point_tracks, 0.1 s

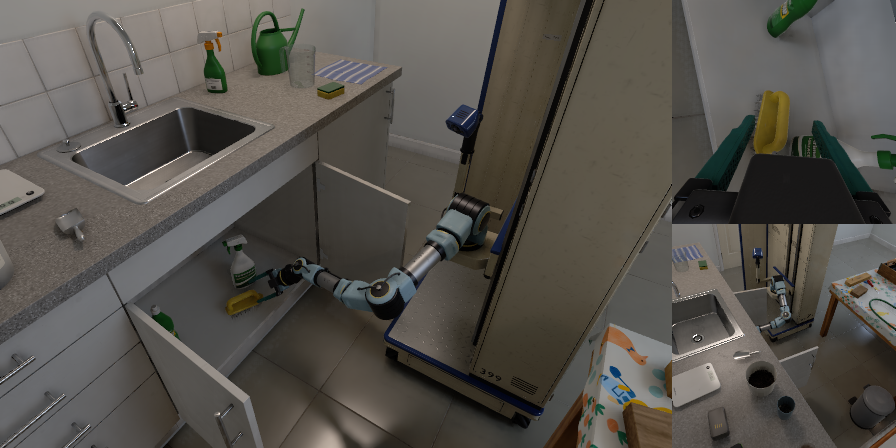R -310 259 1576, -81 40 43, -42 -91 6, 71. Camera 1502, -1 -78 -62
0: (278.3, 279.3, 1.524)
1: (259.9, 300.6, 1.574)
2: (250.4, 279.0, 1.579)

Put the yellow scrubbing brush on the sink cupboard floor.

0: (284.6, 281.4, 1.487)
1: (265.8, 303.6, 1.536)
2: (255.6, 280.5, 1.542)
